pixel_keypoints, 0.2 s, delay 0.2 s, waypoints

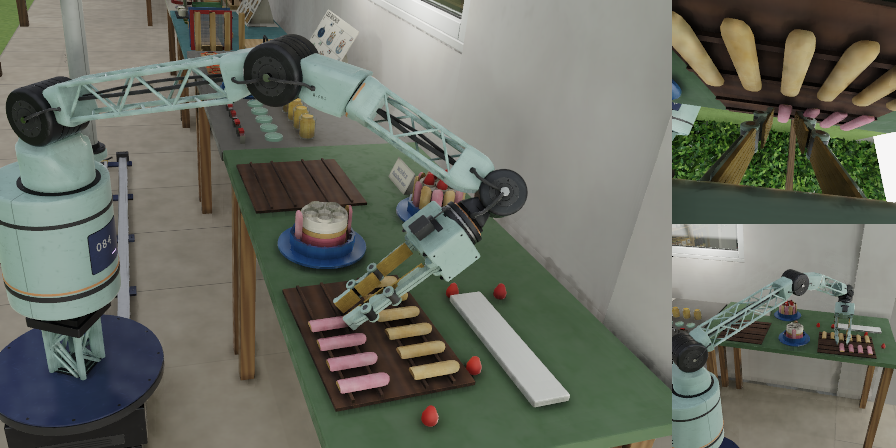R 32 153 1188, -79 61 4, 32 47 -83, 42. Base. Camera 743, 7 -88 -47

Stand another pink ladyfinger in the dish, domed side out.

R567564500511610501522638501
